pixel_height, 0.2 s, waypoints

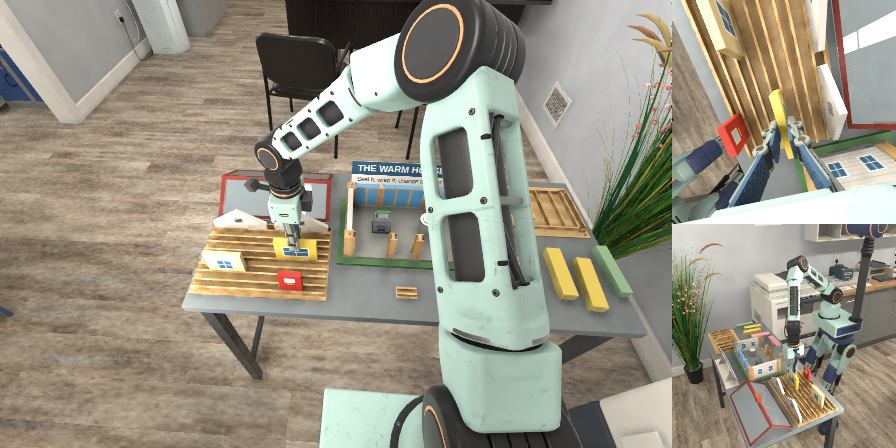R -102 646 467, 0 100 0, 7 0 100, 13. Base. Camera 729, 0 78 63, 100 0 0

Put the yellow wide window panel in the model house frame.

R294238088500500500487 B500500500
